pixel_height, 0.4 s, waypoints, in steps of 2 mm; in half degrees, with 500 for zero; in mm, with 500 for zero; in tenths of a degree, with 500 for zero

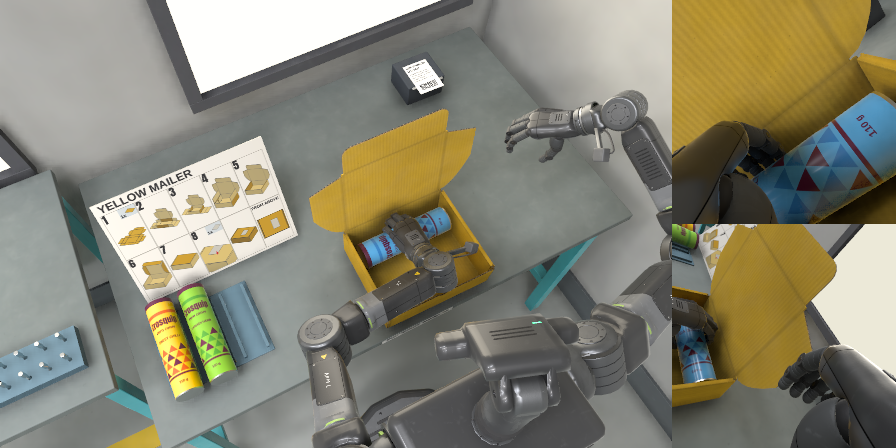R 386 1040 725, -17 98 5, -93 -17 32, 60, tips 15 9 124, 21 84 125, 4 84 126, -12 85 122, -28 87 109. L 126 1286 643, -16 93 34, 40 37 -84, 60, tips 16 -9 125, 21 -84 125, 4 -85 125, -12 -85 122, -27 -82 109. Base. Camera 2112, -3 88 47, 100 4 0

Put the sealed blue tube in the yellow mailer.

R526151536500500500499t500500500i500500500m500499500r500500500 L404237410500500500487t500500501i500501500m500501500r500501500l500501500 B500500500
